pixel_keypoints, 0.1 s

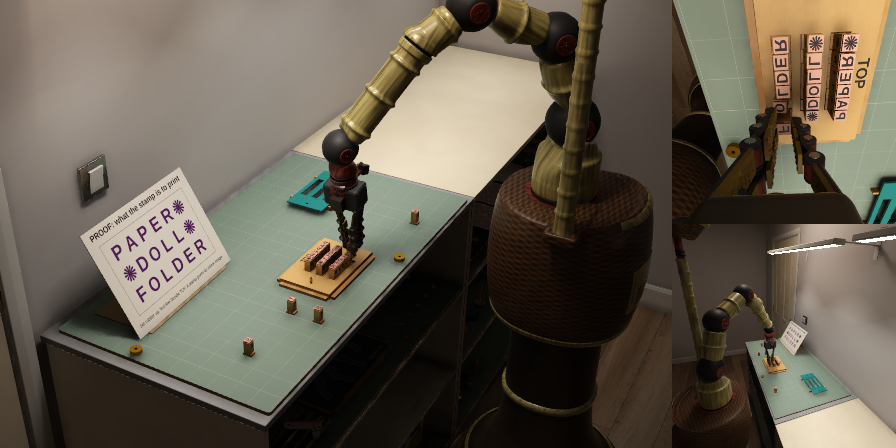R 36 43 2353, 10 77 63, -86 -25 44, 15. Base. Camera 2228, 0 -86 -51

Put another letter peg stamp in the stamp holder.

R511470501520529502510524501 B500500500
